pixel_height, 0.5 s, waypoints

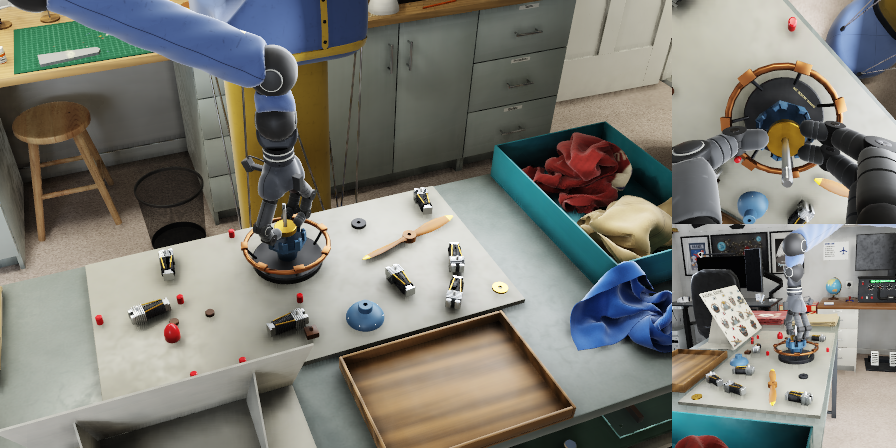R -118 919 1144, 0 100 2, 53 -2 85, 34, tips 0 -29 158, 15 27 160, -15 27 160. Base. Camera 1014, -1 62 78, 100 1 0

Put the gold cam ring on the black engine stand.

R283230094499502499505t500497500i500503500m500503500 B500500500
